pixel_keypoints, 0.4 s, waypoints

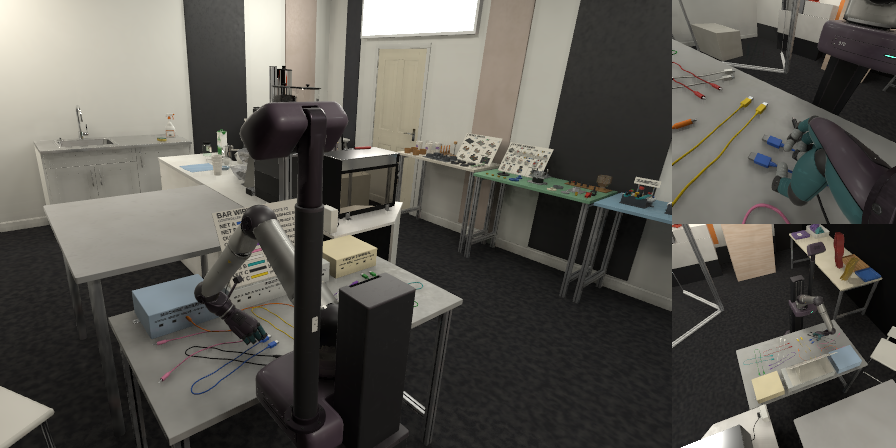R -266 383 1441, 24 71 66, 80 24 -55, 8, tips 17 31 106, 18 64 108, 6 44 74, -10 40 66, -21 39 59. Base. Camera 901, 4 -94 -34

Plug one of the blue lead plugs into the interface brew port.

R416636525426662525434668521t500497500i499503500m500500500r500500500l501501500 B500500500
